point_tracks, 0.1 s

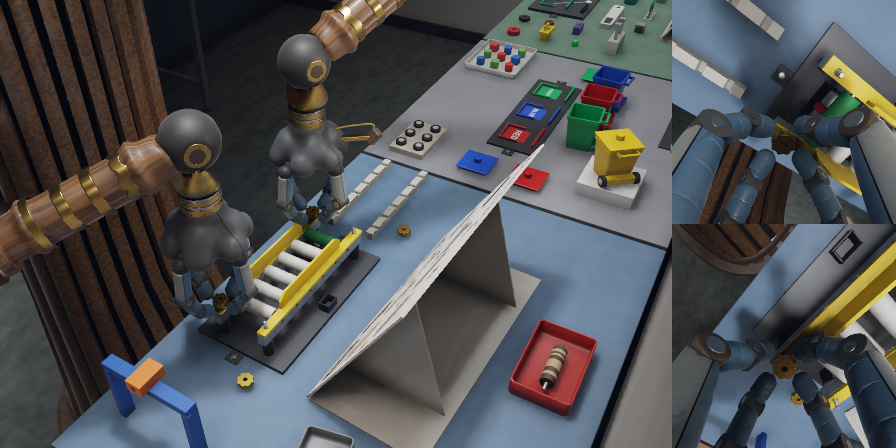R -179 113 1043, 3 77 63, 82 35 -46, 33, tips 0 -26 179, 26 0 179, 1 26 179, -25 0 178. L -42 -28 1207, 2 77 63, 75 40 -52, 33, tips 0 27 178, 26 0 178, 0 -26 178, -26 0 178. Base. Camera 827, -3 -77 -63
0: (207.1, 237.0, 0.967)
1: (206.0, 289.6, 1.055)
2: (231.3, 303.2, 1.031)
3: (0.000, -0.026, 0.179)
4: (0.026, 0.000, 0.179)
5: (0.001, 0.026, 0.179)
6: (-0.025, 0.000, 0.178)
10: (308.2, 150.7, 1.131)
11: (322.5, 213.4, 1.193)
12: (300.5, 201.6, 1.221)
13: (0.000, 0.027, 0.178)
14: (0.026, 0.000, 0.178)
15: (0.000, -0.026, 0.178)
16: (-0.026, 0.000, 0.178)
base: (0.000, 0.000, 0.000)

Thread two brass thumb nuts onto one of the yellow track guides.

0: (206.9, 237.0, 0.966)
1: (200.2, 294.9, 1.046)
2: (236.6, 297.7, 1.039)
3: (0.000, -0.028, 0.179)
4: (0.028, 0.000, 0.179)
5: (0.001, 0.029, 0.179)
6: (-0.028, 0.000, 0.178)
10: (308.1, 151.1, 1.131)
11: (326.6, 210.0, 1.201)
12: (296.1, 205.6, 1.213)
13: (0.000, 0.028, 0.179)
14: (0.028, 0.000, 0.178)
15: (0.000, -0.028, 0.179)
16: (-0.027, 0.000, 0.179)
